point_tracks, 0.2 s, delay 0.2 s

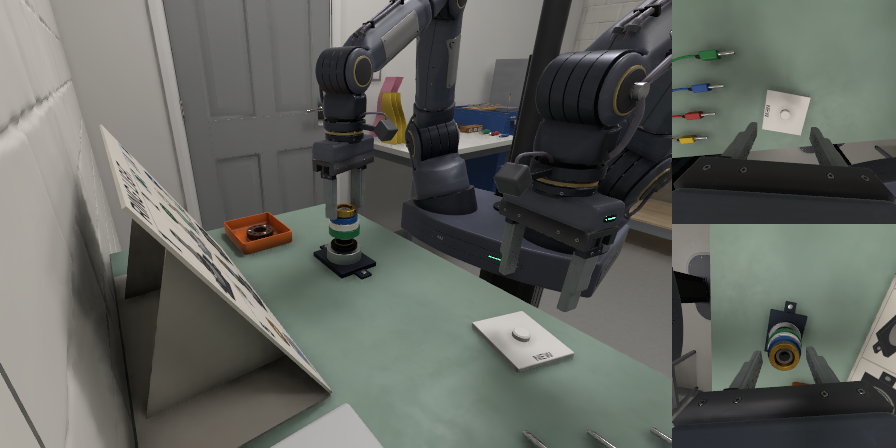R 16 -33 629, 1 91 42, -65 32 -69, 62. L 249 71 433, 1 91 41, -38 -37 85, 75. Base. Camera 1223, 0 -91 -41
0: (343.5, 138.0, 0.579)
1: (357.4, 198.7, 0.657)
2: (328.7, 211.8, 0.601)
10: (559.7, 188.0, 0.384)
11: (504.7, 262.0, 0.473)
12: (571.4, 301.3, 0.393)
base: (0.000, 0.000, 0.000)

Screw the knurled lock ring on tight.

0: (343.9, 137.8, 0.578)
1: (347.4, 196.8, 0.665)
2: (339.8, 213.6, 0.592)
